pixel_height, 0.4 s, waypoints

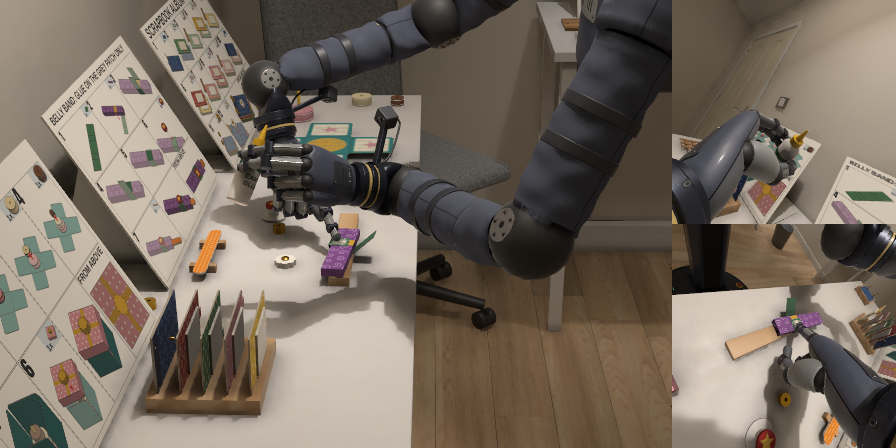R -76 718 1609, -6 99 12, 45 14 -88, 0, tips 33 78 95, 27 146 94, 5 40 64, -10 37 59, -22 38 54. L -126 528 1371, -99 3 12, 12 57 81, 24, tips 15 -27 124, 24 -65 125, 6 -66 126, -10 -42 58, -22 -42 52. Camera 740, -1 41 91, 100 3 0

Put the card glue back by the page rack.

R300221022500500500500t500500500i499502498m500501500r500500500l500500500 L241201171541466487485t500492498i500503499m500505498r500501500l501501501
